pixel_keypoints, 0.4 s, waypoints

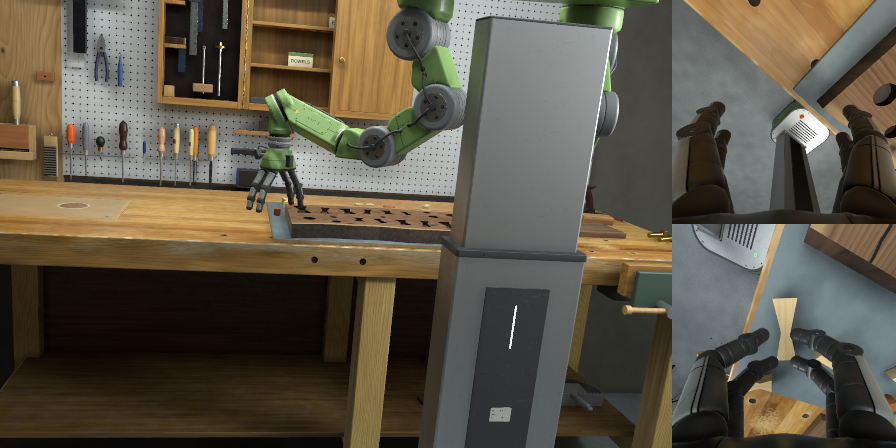R 566 -5 1915, -8 97 21, -54 -22 81, 22, tips 18 -23 145, 18 15 144, -18 15 144, -18 -15 144. L -159 -53 1721, -8 97 21, 66 -11 74, 126, tips 18 74 147, 18 -74 147, -18 -74 147, -18 74 147. Base. Camera 1315, 8 -97 -22

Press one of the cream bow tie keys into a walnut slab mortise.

R696436500697500498684493502t500499502i500510503m500510503r500490503 L442401500 B500500500
